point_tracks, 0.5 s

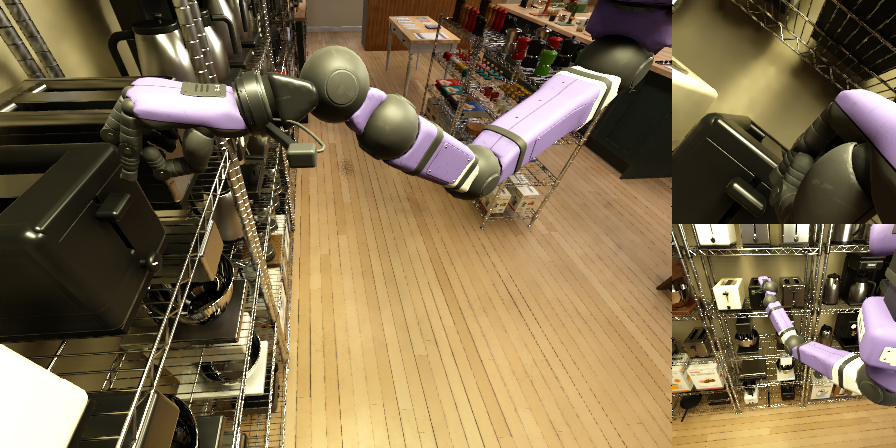R -215 -53 321, -68 63 36, -68 -38 -63, 0, tips 21 45 80, 18 50 119, 6 37 87, -9 31 78, -20 32 71. Base. Camera 1730, 0 -72 -70
0: (189.7, 82.3, 0.277)
1: (142.5, 177.4, 0.327)
2: (121.7, 168.4, 0.314)
3: (0.021, 0.045, 0.080)
4: (0.018, 0.050, 0.119)
5: (0.006, 0.037, 0.087)
6: (-0.009, 0.031, 0.078)
7: (-0.020, 0.032, 0.071)
base: (0.000, 0.000, 0.000)

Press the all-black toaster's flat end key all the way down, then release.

0: (175.8, 117.2, 0.294)
1: (125.2, 200.1, 0.339)
2: (105.1, 191.4, 0.326)
4: (0.018, 0.049, 0.120)
6: (-0.008, 0.031, 0.079)
7: (-0.019, 0.032, 0.071)
